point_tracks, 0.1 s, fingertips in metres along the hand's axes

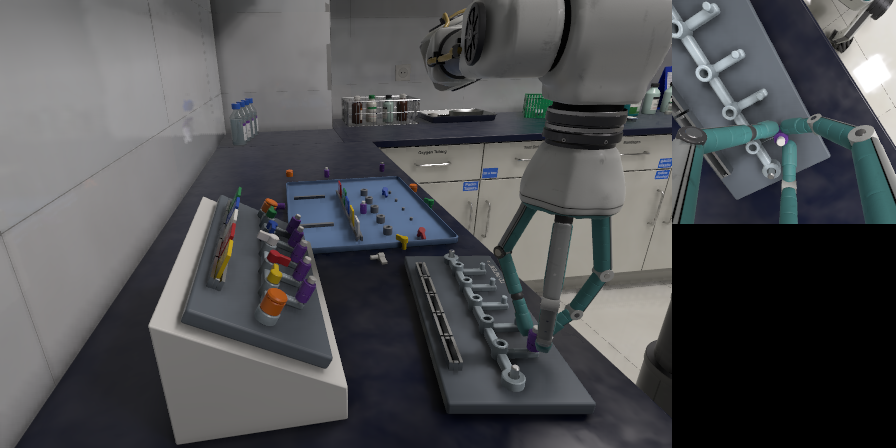R 215 116 435, 2 92 38, 50 32 -80, 10, tips 0 -13 199, 8 -2 198, -8 11 198. Base. Camera 326, -2 -92 -38
0: (560.0, 228.6, 0.389)
1: (525.6, 325.0, 0.447)
2: (551.5, 340.4, 0.423)
3 thumb: (0.000, -0.013, 0.199)
4 index: (0.008, -0.002, 0.198)
5 middle: (-0.008, 0.011, 0.198)
base: (0.000, 0.000, 0.000)

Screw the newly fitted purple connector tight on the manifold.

0: (558.6, 228.7, 0.388)
1: (522.8, 324.7, 0.447)
2: (551.6, 341.4, 0.421)
3 thumb: (0.000, -0.016, 0.199)
4 index: (0.010, 0.001, 0.198)
5 middle: (-0.012, 0.012, 0.198)
